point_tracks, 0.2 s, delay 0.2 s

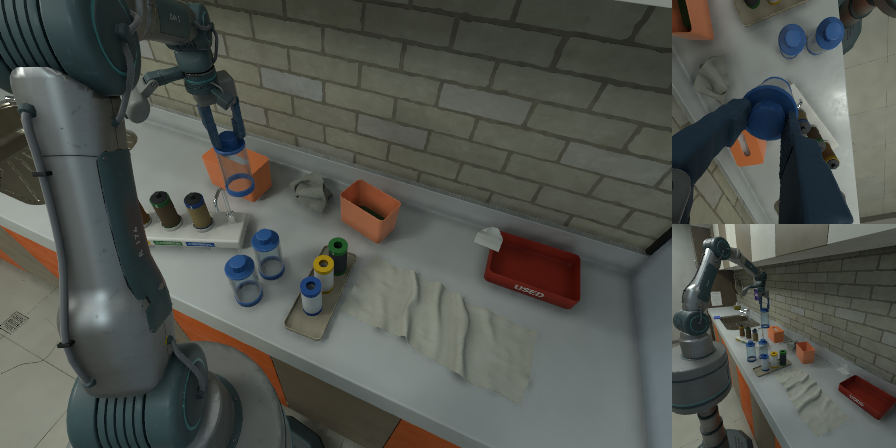R -273 -196 835, -1 65 76, -84 41 -36, 40. Base. Camera 901, 1 -65 -76
0: (204.4, 91.9, 0.743)
1: (230.3, 135.4, 0.845)
2: (205.7, 143.7, 0.824)
base: (0.000, 0.000, 0.000)

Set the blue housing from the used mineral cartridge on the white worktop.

0: (240.8, 95.5, 0.741)
1: (261.5, 141.1, 0.837)
2: (239.6, 144.6, 0.828)
